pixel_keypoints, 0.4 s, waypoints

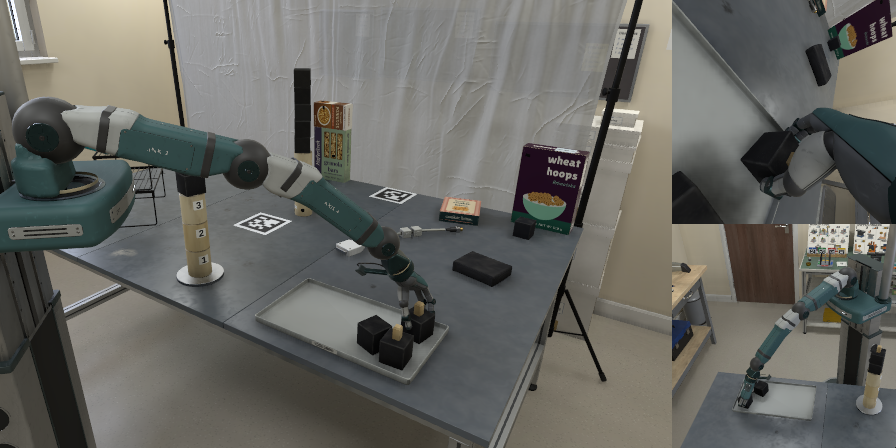R 201 237 1201, 13 99 3, 68 -11 72, 58, tips 15 10 124, 21 83 126, 4 82 125. Base. Camera 730, 1 -92 -39

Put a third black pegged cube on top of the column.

R575570500571646508586637497t501505500i500498500m500498500 B499500500
